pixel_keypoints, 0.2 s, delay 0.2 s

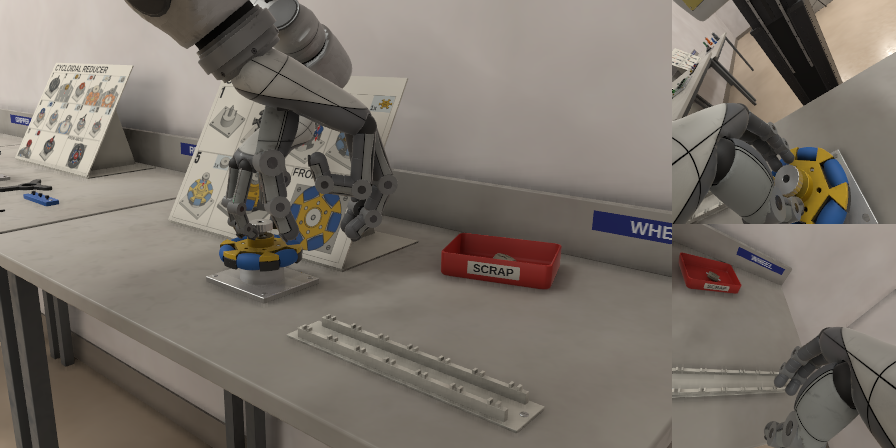R -13 -2 560, 0 97 26, 98 -6 20, 38, tips 14 23 134, 25 78 136, 7 78 135, -11 44 71. L -100 -1 871, -1 96 28, 57 -22 79, 37, tips 14 -24 134, 26 -78 136, 7 -77 135, -11 -44 69. Camera 1114, 0 -96 -26

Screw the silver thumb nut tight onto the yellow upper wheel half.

R483280500447497499519491501t500499500i500500500m500500500r500500500 L421362503423489504426504499t500499500i500500500m500500500r500500502
